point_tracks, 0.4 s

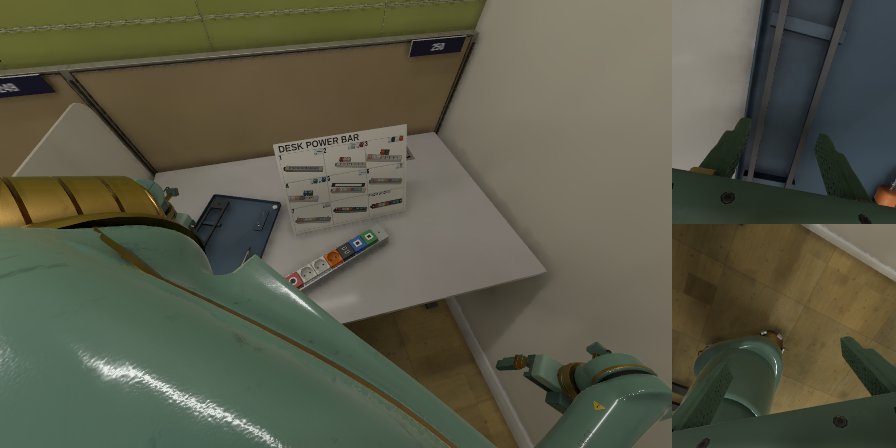R 436 361 507, 0 57 82, 80 50 -35, 110. L -463 52 707, 0 57 82, 99 13 -8, 65. Base. Head 37 56. Camera 1424, 0 -56 -83
0: (575.4, 384.7, 0.408)
1: (498.5, 362.8, 0.530)
2: (561.7, 405.8, 0.485)
10: (163.7, 216.8, 0.608)
11: (200.1, 241.4, 0.703)
12: (174.9, 237.8, 0.710)
base: (0.000, 0.000, 0.000)
head: (0.650, 0.970)

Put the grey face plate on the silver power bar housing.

0: (575.3, 384.5, 0.408)
1: (498.5, 362.7, 0.530)
2: (561.7, 405.7, 0.485)
10: (170.2, 222.6, 0.631)
11: (204.5, 245.7, 0.726)
12: (180.0, 242.1, 0.733)
